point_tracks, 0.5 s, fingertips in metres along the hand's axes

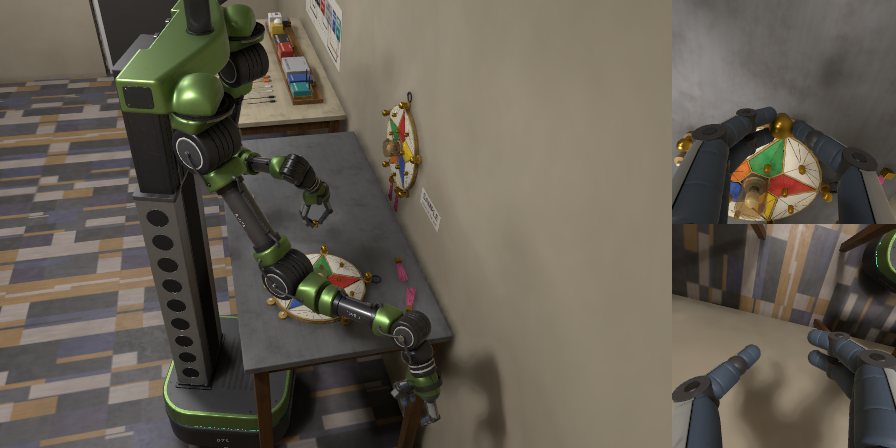R 198 450 1351, -4 77 64, -53 -56 64, 46, tips 0 -32 146, 12 31 146, -12 31 147. L -67 -9 1874, -3 76 65, 96 -17 24, 14, tips 0 15 145, 12 -16 146, -12 -16 146. Base. Camera 2110, 4 -77 -64
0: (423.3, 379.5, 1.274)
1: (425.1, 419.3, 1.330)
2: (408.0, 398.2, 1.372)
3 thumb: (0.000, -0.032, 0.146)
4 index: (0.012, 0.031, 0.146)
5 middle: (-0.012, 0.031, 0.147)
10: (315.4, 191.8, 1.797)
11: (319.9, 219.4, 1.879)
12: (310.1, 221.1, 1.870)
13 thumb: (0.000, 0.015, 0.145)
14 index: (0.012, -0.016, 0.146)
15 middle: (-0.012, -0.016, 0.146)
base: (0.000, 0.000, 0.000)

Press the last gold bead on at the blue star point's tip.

0: (423.2, 379.7, 1.274)
1: (425.0, 419.4, 1.330)
2: (407.9, 398.4, 1.372)
3 thumb: (0.000, -0.031, 0.145)
10: (301.6, 218.7, 1.689)
11: (304.6, 248.2, 1.766)
12: (298.3, 247.6, 1.767)
13 thumb: (0.000, 0.003, 0.140)
14 index: (0.012, -0.005, 0.142)
15 middle: (-0.012, -0.006, 0.142)
